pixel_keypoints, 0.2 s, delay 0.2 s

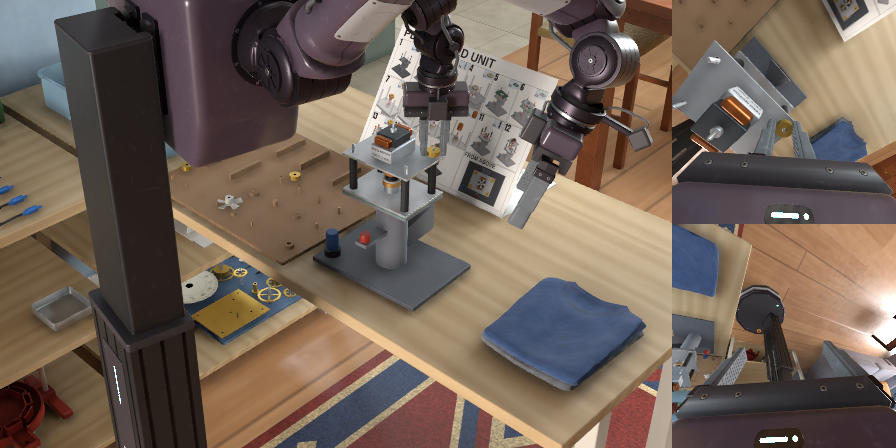R 244 -32 1324, -39 80 46, -25 39 -89, 110. L 174 -136 1818, 1 84 55, 100 -1 0, 23. Base. Camera 1914, -1 -83 -55

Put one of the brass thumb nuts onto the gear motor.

R730346500689436500680491500 L600294500612390495582380506 B500500500
